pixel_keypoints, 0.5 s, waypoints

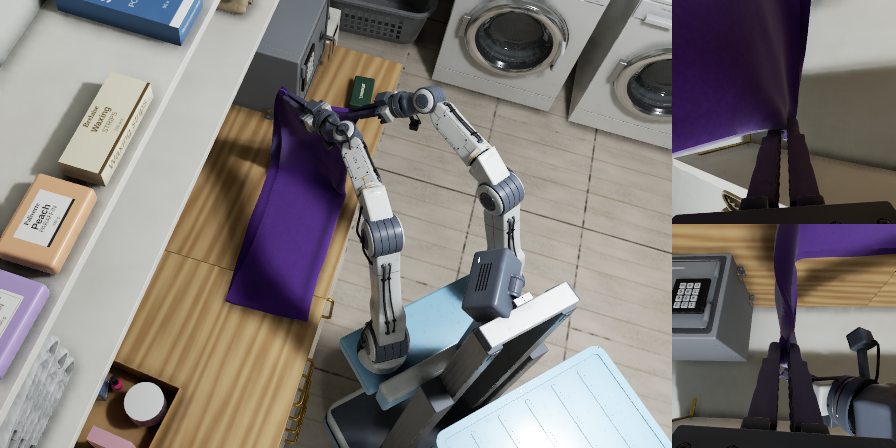R 49 -301 1981, -76 5 65, -38 78 -50, 8. L -129 -345 1991, -65 -50 57, -73 62 -28, 6. Camera 2822, 8 -47 -88

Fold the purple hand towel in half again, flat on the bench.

R534393486503408488501416490 L461401476434391489438384487
